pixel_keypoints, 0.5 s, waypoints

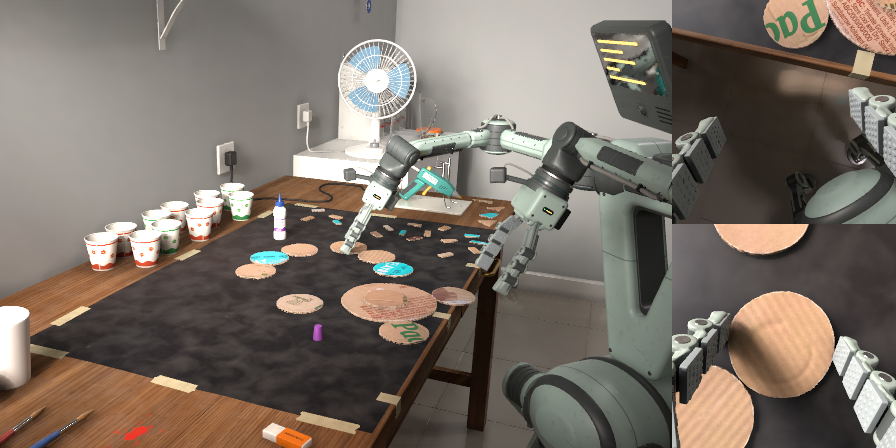R 30 40 1579, -48 82 31, 13 -28 95, 85. L 253 83 1103, -49 84 23, -5 -29 96, 100. Camera 508, 2 -96 -29

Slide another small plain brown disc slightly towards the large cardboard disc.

R528459485496532495509513488 L695482500644556500664596500
